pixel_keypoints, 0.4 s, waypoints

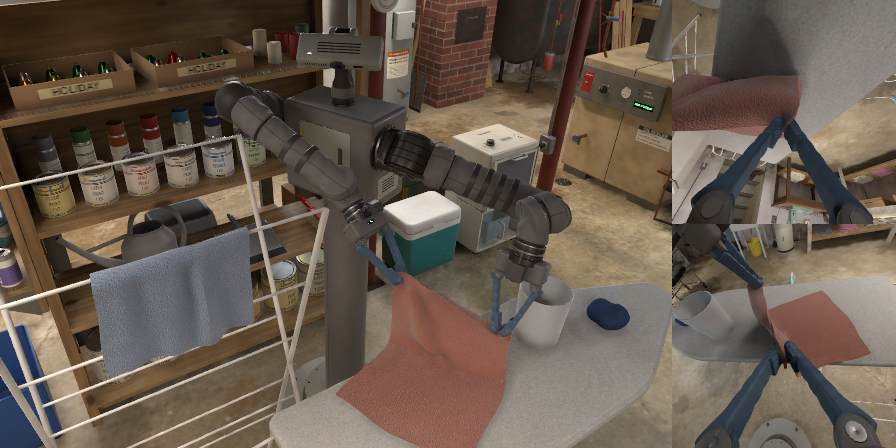R 144 121 1248, 54 83 -13, -74 39 -55, 3. L 345 217 1149, -23 94 25, 79 33 -51, 2. Camera 1832, 0 -85 -53

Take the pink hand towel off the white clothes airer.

R533512500564576499560580502 L677579494663661496655656493
